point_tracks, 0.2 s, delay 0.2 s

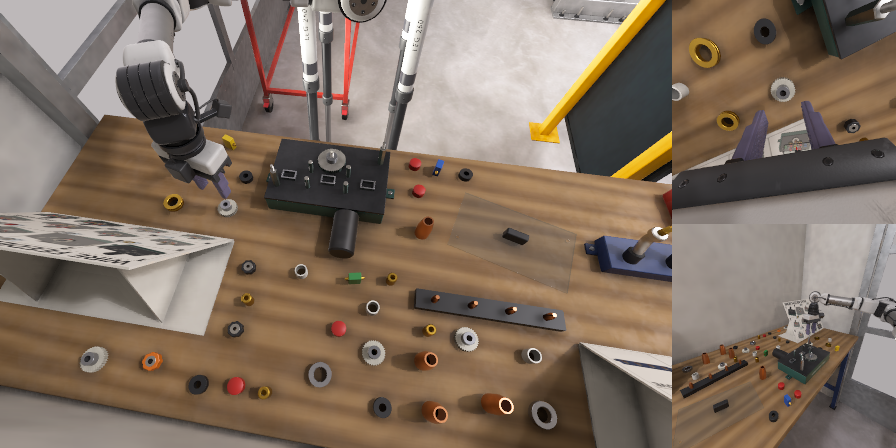R -238 -72 611, 1 45 89, 92 35 -19, 42. Base. Camera 609, 0 -44 -90
0: (185.5, 143.7, 0.504)
1: (198.7, 180.5, 0.617)
2: (225.8, 191.0, 0.605)
base: (0.000, 0.000, 0.000)

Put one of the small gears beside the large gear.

0: (190.1, 150.0, 0.520)
1: (201.9, 184.8, 0.633)
2: (228.3, 195.4, 0.621)
